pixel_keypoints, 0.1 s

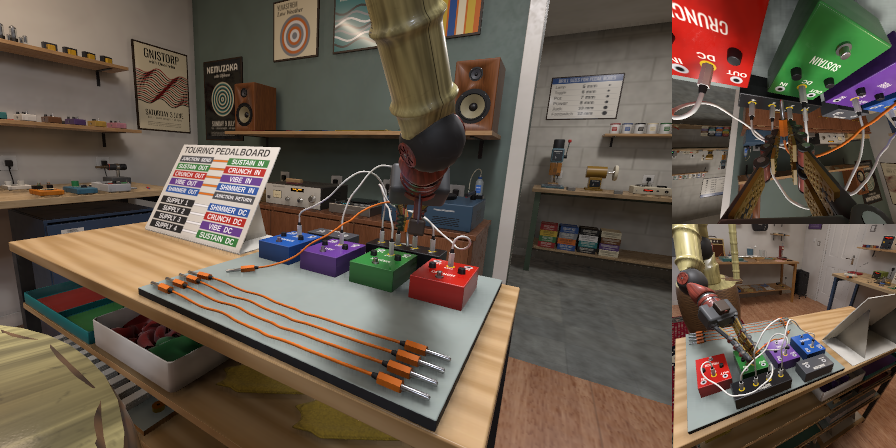R 149 -11 699, 9 35 93, -99 -7 12, 12. Camera 253, 4 -98 -20

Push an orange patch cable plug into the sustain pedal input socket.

R578456500576494501566493499
